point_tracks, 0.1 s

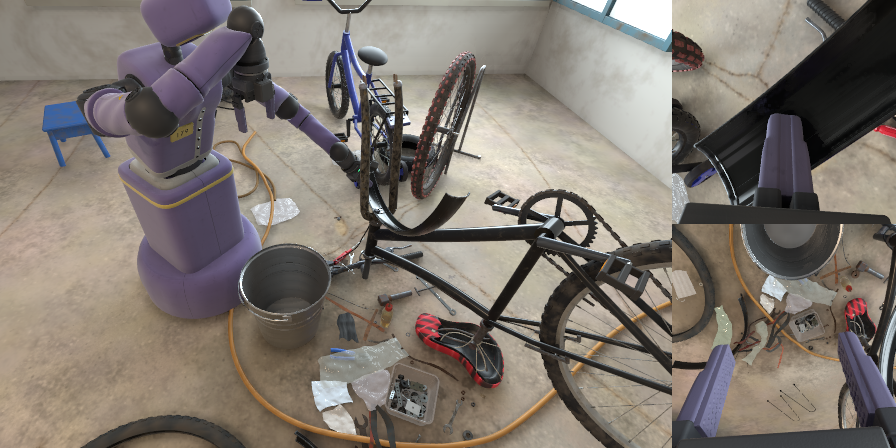R -166 -219 782, -3 73 68, 61 -52 59, 68. L 118 -146 1344, 61 52 60, -51 83 -21, 0. Camera 1158, 3 -73 -68
0: (248.8, 59.3, 0.700)
1: (239.9, 126.0, 0.756)
2: (271.0, 111.0, 0.808)
10: (348.2, 161.8, 1.272)
11: (366.4, 184.7, 1.342)
12: (369.1, 180.2, 1.346)

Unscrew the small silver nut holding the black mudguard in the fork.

0: (248.9, 59.3, 0.700)
1: (239.9, 126.0, 0.756)
2: (271.0, 111.0, 0.808)
10: (355.2, 163.7, 1.273)
11: (374.2, 185.4, 1.342)
12: (376.8, 180.7, 1.346)
